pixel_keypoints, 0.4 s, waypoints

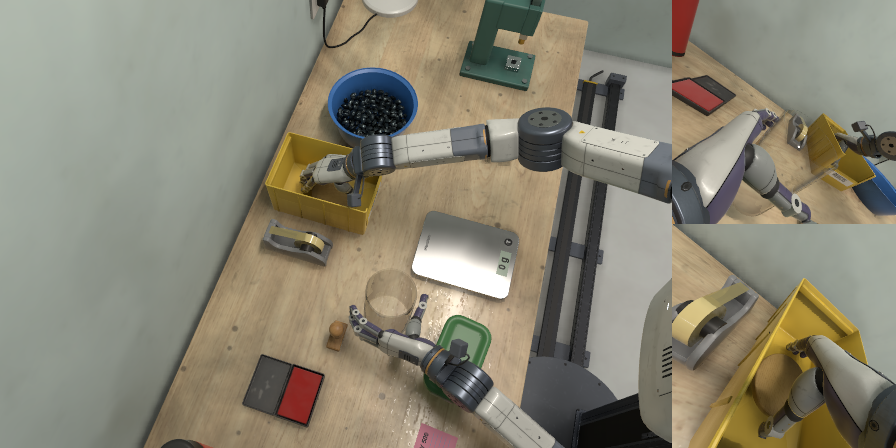R -14 -69 1319, 2 44 90, -95 -27 16, 96, tips 16 -20 119, 21 112 122, 4 113 122, -13 113 118, -27 106 101. L 106 158 1120, -15 -74 66, 99 -16 5, 96, tips 15 26 115, 21 -120 115, 4 -120 117, -12 -121 113, -28 -117 92. Camera 1185, -2 -44 -90

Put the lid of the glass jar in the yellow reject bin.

R492412494515462495471444494t500501500i500504497m500500500r500499501l499505497 L566698495578612496525625496t500500500i500499500m500500500r500500500l500501500
